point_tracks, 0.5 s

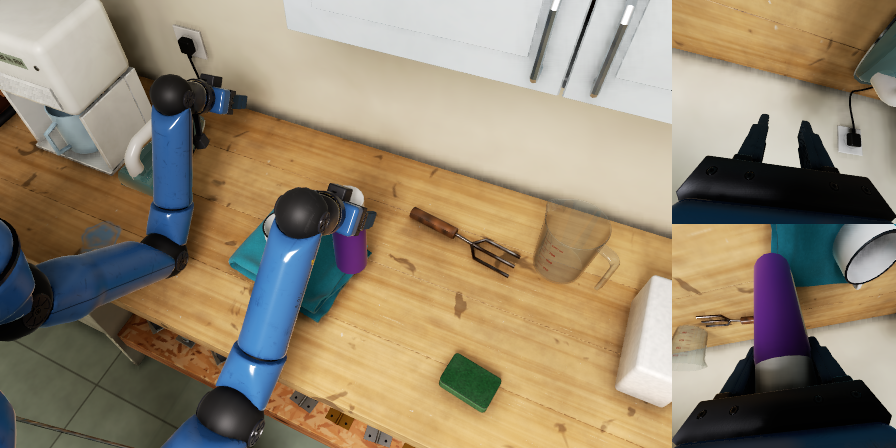R 28 -21 975, 34 -3 94, -89 -34 31, 64. L -230 -274 1192, 31 -18 93, -93 -26 26, 42. Camera 1001, -6 -58 -81
0: (326.7, 211.9, 0.862)
1: (371.6, 219.0, 0.962)
2: (329.7, 203.5, 0.988)
10: (201.4, 96.6, 1.080)
11: (218.4, 95.8, 1.200)
12: (243.2, 101.4, 1.184)

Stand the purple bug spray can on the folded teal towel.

0: (301.5, 211.3, 0.914)
1: (342.0, 215.2, 1.019)
2: (306.4, 204.5, 1.039)
10: (201.3, 96.6, 1.080)
11: (218.4, 95.8, 1.200)
12: (243.1, 101.4, 1.184)
